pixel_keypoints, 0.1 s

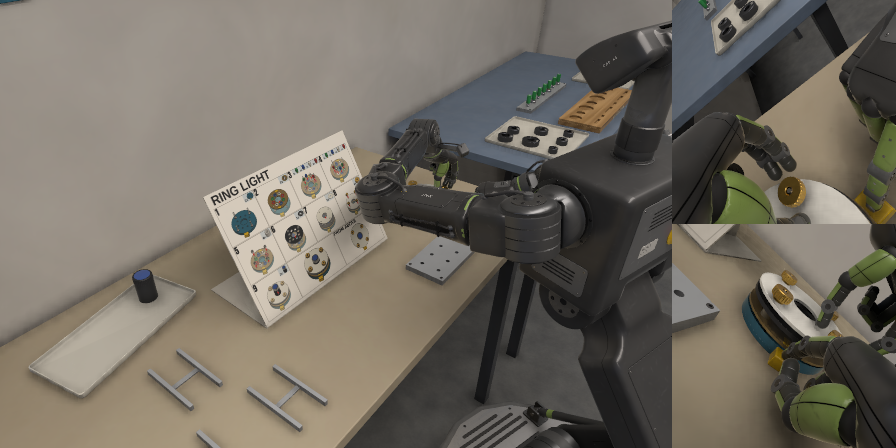R 384 -15 1403, -28 73 63, -88 -45 13, 0, tips 33 78 94, 29 110 121, 5 40 64, -10 38 59, -22 38 55. L 299 -103 1426, 3 83 55, -64 44 -63, 37, tips 15 -21 125, 23 -72 125, 6 -73 125, -10 -40 66, -21 -39 59. Base. Camera 1614, -2 -83 -55

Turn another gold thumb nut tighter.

R658443502641497502635492502t500500501i499487504r500500501l500500500 L609383499599448497611436501t500500500i501499500m500499500r500500500l500500499 B500500500
